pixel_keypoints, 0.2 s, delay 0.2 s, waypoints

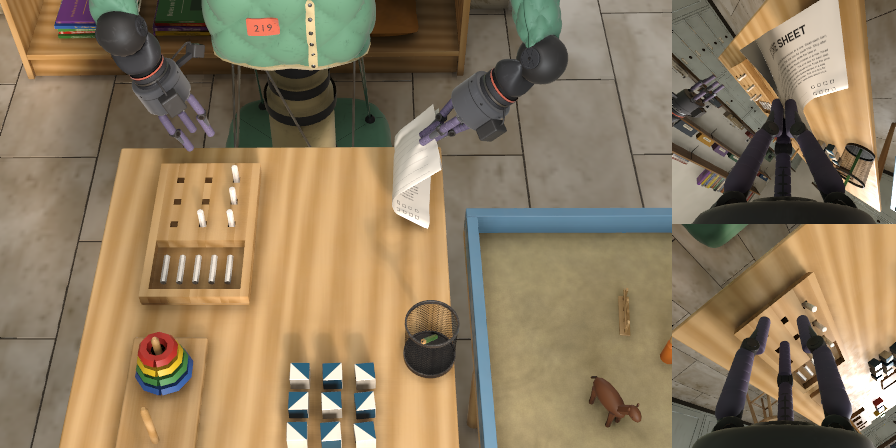R -244 -157 1714, 37 58 72, 93 -21 -30, 37. L 153 -144 1649, -65 44 62, 75 43 49, 4. Camera 1357, -3 -62 -79

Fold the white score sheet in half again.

R325293500345369500374359500 L643344516588391511581383512
